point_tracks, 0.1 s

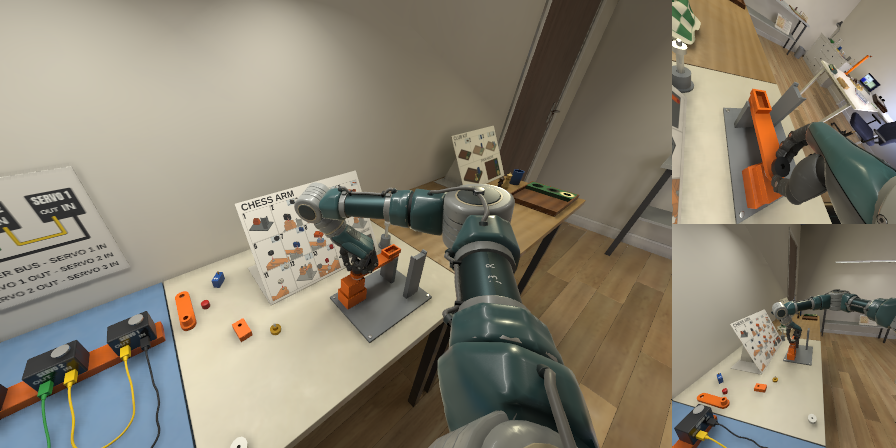R 56 115 679, 0 84 54, 99 8 -12, 23, tips 14 28 124, 24 65 125, 6 66 125, -10 43 56, -22 42 51. Base. Head -44 33. Camera 1370, 0 -84 -54
0: (358.4, 229.1, 0.614)
1: (348.0, 265.4, 0.682)
2: (364.1, 267.0, 0.677)
3: (0.014, 0.028, 0.124)
4: (0.024, 0.065, 0.125)
5: (0.006, 0.066, 0.125)
6: (-0.010, 0.043, 0.056)
7: (-0.022, 0.042, 0.051)
base: (0.000, 0.000, 0.000)
head: (-0.769, 0.570)

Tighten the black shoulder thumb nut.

0: (358.5, 229.1, 0.614)
1: (351.1, 265.7, 0.681)
2: (361.6, 266.7, 0.677)
3: (0.018, 0.041, 0.121)
4: (0.023, 0.062, 0.124)
5: (0.006, 0.061, 0.123)
6: (-0.011, 0.042, 0.056)
7: (-0.021, 0.042, 0.050)
head: (-0.768, 0.570)
